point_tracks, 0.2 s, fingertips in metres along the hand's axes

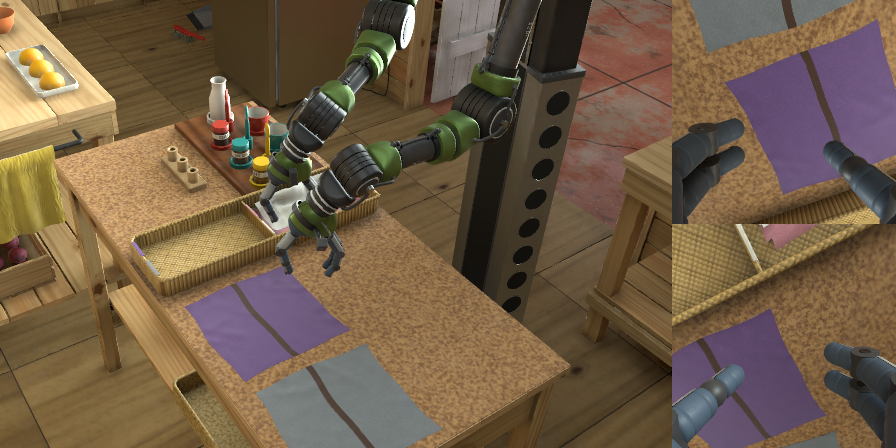R -93 -24 1682, 2 79 62, 97 -17 19, 60, tips 0 -39 146, 12 38 147, -12 38 147. L -53 83 1547, -9 79 60, -98 2 -18, 59, tips 0 39 146, 12 -38 147, -12 -37 147. Base. Camera 1183, 3 -79 -61
0: (288.4, 164.6, 1.608)
1: (272.8, 214.9, 1.674)
2: (309.7, 208.5, 1.690)
3 thumb: (0.000, -0.039, 0.146)
4 index: (0.012, 0.038, 0.147)
5 middle: (-0.012, 0.038, 0.147)
10: (312.2, 216.6, 1.475)
11: (287.5, 266.3, 1.540)
12: (327.8, 265.1, 1.554)
13 thumb: (0.000, 0.039, 0.146)
14 index: (0.012, -0.038, 0.147)
15 middle: (-0.012, -0.037, 0.147)
base: (0.000, 0.000, 0.000)

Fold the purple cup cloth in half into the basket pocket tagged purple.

0: (287.4, 164.9, 1.609)
1: (271.9, 215.1, 1.675)
2: (309.0, 208.7, 1.691)
3 thumb: (0.000, -0.040, 0.146)
4 index: (0.012, 0.039, 0.147)
10: (311.2, 217.1, 1.475)
11: (286.6, 266.8, 1.540)
12: (327.0, 265.5, 1.554)
13 thumb: (0.000, 0.039, 0.145)
14 index: (0.012, -0.039, 0.147)
15 middle: (-0.012, -0.038, 0.147)
base: (-0.002, 0.000, 0.000)
